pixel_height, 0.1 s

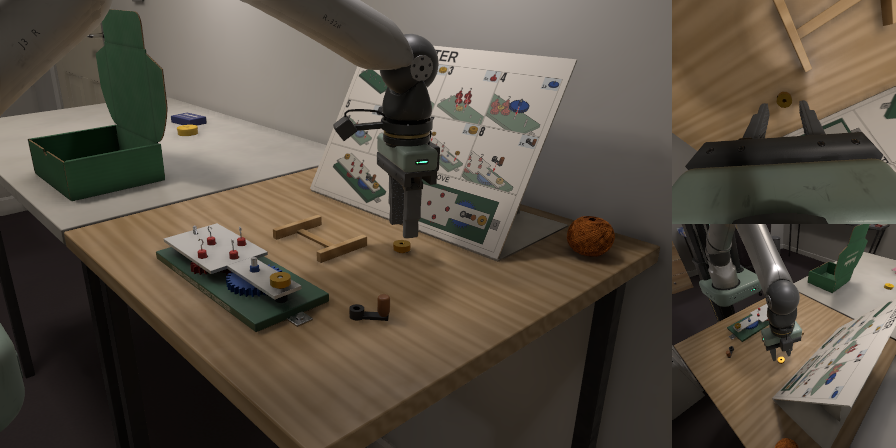R 93 337 822, 0 100 0, -27 0 96, 44. Camera 383, -1 38 93, 100 2 0

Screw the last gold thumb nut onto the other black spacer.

R402234026500500500500
